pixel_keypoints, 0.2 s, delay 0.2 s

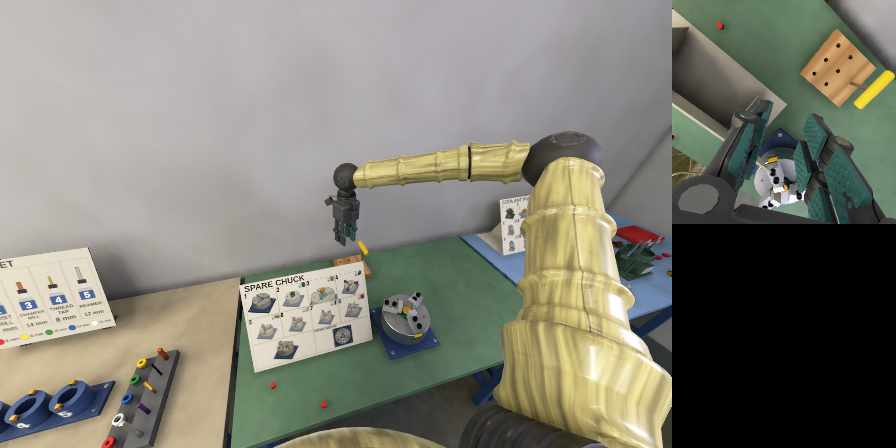R 34 46 828, 0 83 56, 77 -35 53, 34. Base. Camera 832, 0 -82 -57

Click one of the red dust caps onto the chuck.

R490499379486550381496538395 B500500500
